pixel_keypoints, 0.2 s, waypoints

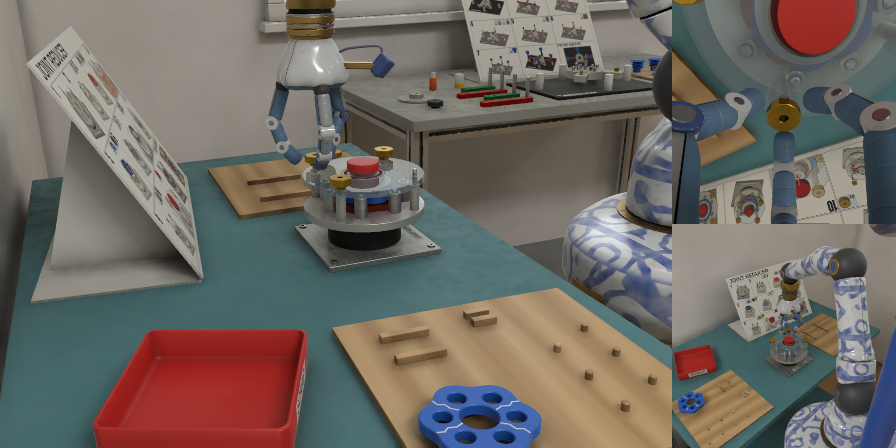R -28 -91 932, 2 93 35, -66 28 -70, 34, tips 0 -25 147, 22 12 147, -21 13 146. Base. Camera 361, -3 -93 -36

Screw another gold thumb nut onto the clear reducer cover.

R475254500482386505473401497t500500500i500500500m500500500
